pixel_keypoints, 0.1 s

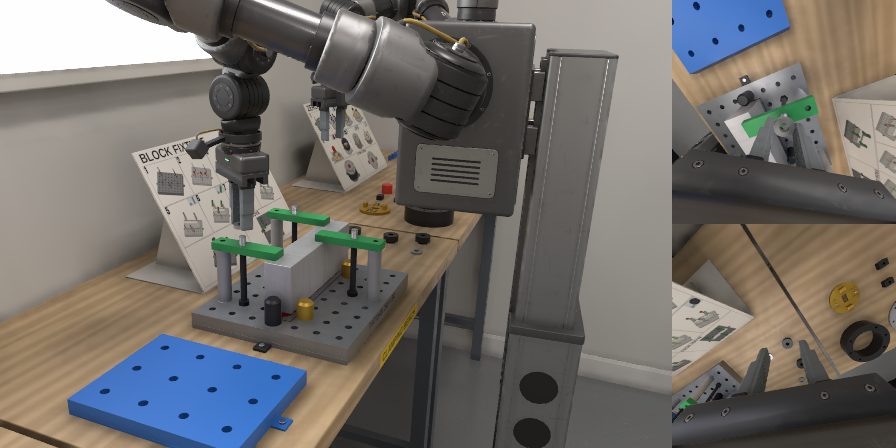R -9 -224 1532, -3 95 32, 70 -21 68, 41. L -160 -7 1040, -3 95 31, -53 -28 80, 27. Base. Camera 514, 3 -95 -32

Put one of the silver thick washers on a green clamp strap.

R497293500 L404392502402491497410499506 B500500500
